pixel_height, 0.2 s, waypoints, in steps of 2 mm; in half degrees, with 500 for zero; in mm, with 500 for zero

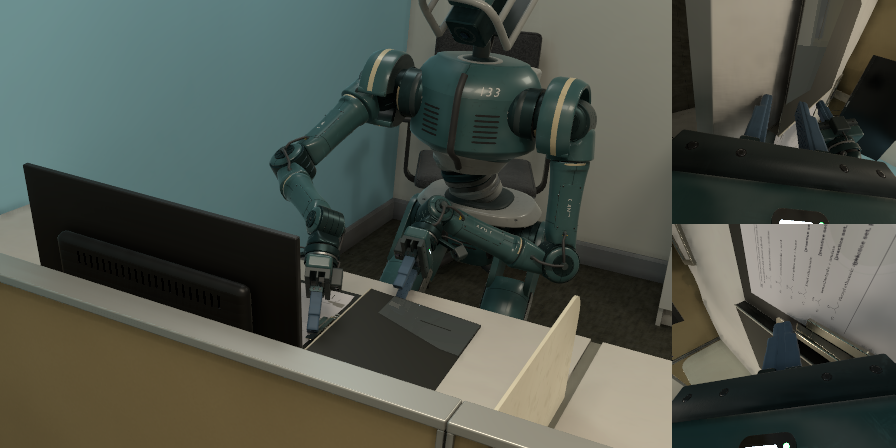R 9 798 1541, -6 69 -72, 5 72 69, 0. L 184 798 1727, -36 53 -77, -22 -85 -48, 30. Camera 1566, 2 36 93, 100 -7 0

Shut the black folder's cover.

R311327382501500500500 L399289384501500500501
